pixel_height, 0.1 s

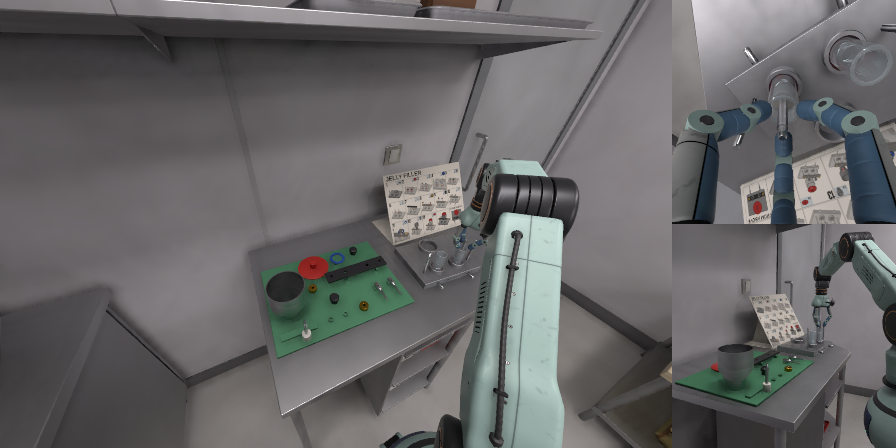R 453 530 593, 1 100 0, -76 1 65, 28, tips 0 -21 146, 19 11 147, -19 11 146. Base. Camera 665, 0 60 80, 100 0 0

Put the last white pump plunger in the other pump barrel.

R464241143500500500499t500500500i500500499m500500499 B500500500
